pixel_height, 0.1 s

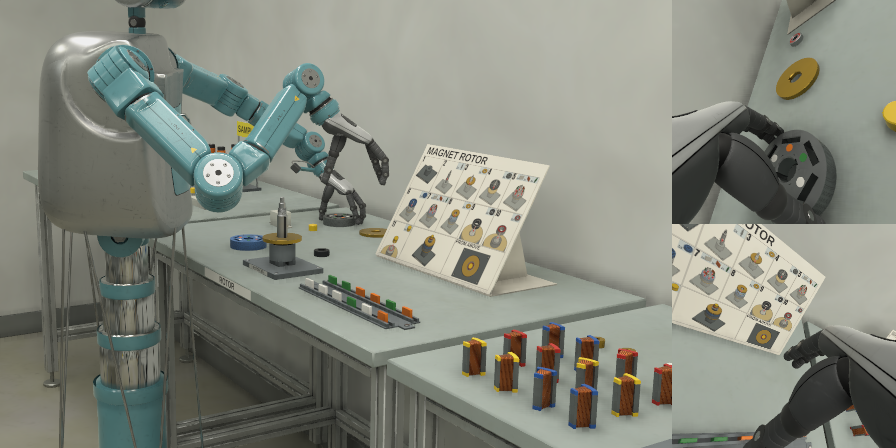R 39 311 2007, 0 100 0, 100 0 2, 96, tips 15 -12 123, 21 106 124, 4 106 125. L 17 534 2703, 0 100 0, -90 0 44, 96, tips 15 10 123, 21 -106 124, 4 -105 125. Base. Camera 551, 0 20 98, 100 -1 0

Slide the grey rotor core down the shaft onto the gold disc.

R353177240 L339217017500500500493t500491502i501500500m500506500 B500500500
